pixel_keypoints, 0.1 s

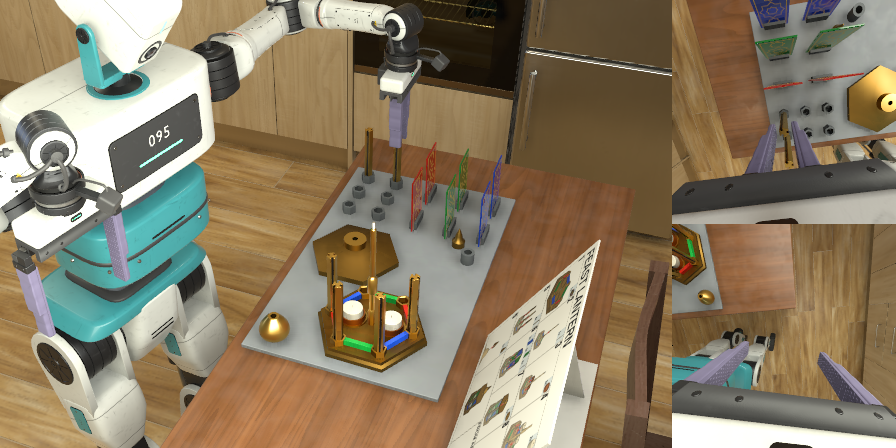R -353 103 1235, 1 79 61, -57 50 -65, 128. L 131 -183 1850, 1 79 61, -37 57 -74, 28. Base. Camera 1997, -1 -79 -61

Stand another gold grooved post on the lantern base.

R233508500 L562304506556387506563370506 B500500500
